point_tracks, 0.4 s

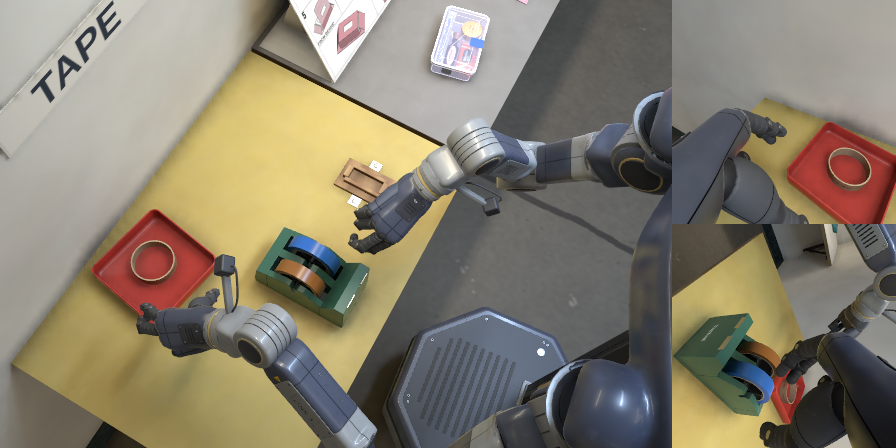R 55 2 1145, -52 7 85, -49 79 -37, 49, tips 15 15 124, 24 79 125, 7 79 125, -10 40 66, -21 39 60. L -252 129 1099, -22 -19 96, 95 -26 16, 96, tips 15 9 124, 24 -103 125, 6 -103 126, -10 -40 66, -21 -39 60. Base. Camera 2042, 5 -39 -92
0: (411.2, 218.4, 1.043)
1: (376.9, 208.2, 1.157)
2: (357.8, 240.5, 1.132)
3: (0.015, 0.015, 0.124)
4: (0.024, 0.079, 0.125)
5: (0.007, 0.079, 0.125)
6: (-0.010, 0.040, 0.066)
7: (-0.021, 0.039, 0.060)
10: (179.2, 327.2, 0.984)
11: (214.4, 292.4, 1.108)
12: (143.7, 312.6, 1.089)
13: (0.015, 0.009, 0.124)
14: (0.024, -0.103, 0.125)
15: (0.006, -0.103, 0.126)
16: (-0.010, -0.040, 0.066)
17: (-0.021, -0.039, 0.060)
base: (0.000, 0.000, 0.000)

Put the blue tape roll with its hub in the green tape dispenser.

0: (429.8, 199.1, 1.037)
1: (399.3, 181.3, 1.160)
2: (369.3, 232.5, 1.120)
3: (0.015, -0.008, 0.124)
4: (0.024, 0.100, 0.125)
5: (0.007, 0.102, 0.125)
6: (-0.010, 0.040, 0.065)
7: (-0.021, 0.039, 0.059)
10: (179.3, 327.0, 0.984)
11: (214.3, 292.4, 1.108)
12: (144.0, 312.5, 1.089)
